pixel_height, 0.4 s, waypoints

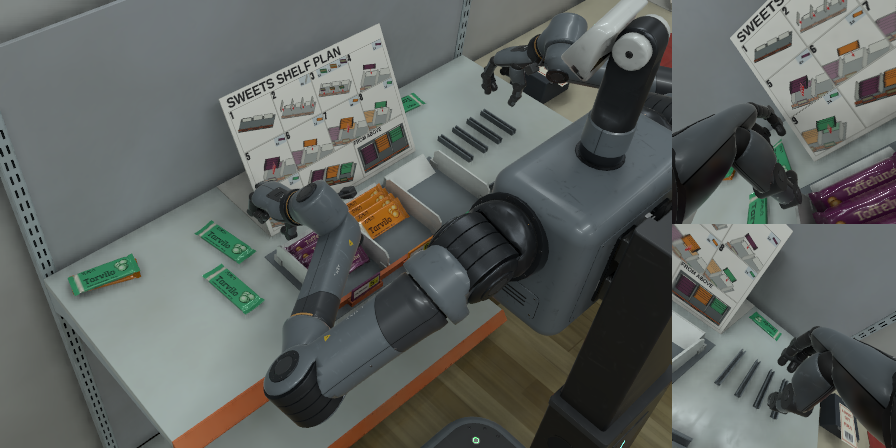R 396 1040 1384, 0 100 0, -66 0 75, 42, tips 17 17 124, 26 76 125, 6 76 125, -13 40 67. L -87 1109 1053, -16 97 19, 69 25 -68, 34, tips 17 -12 112, 27 -81 113, 6 -44 75, -13 -41 67. Base. Camera 1194, 2 73 69, 100 -3 0

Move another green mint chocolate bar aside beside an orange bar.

R500092154500500500501t500500500i501500500m500500500r500500499 L197232085491506494499t500500500i500501499m500500499r500500499 B500500500
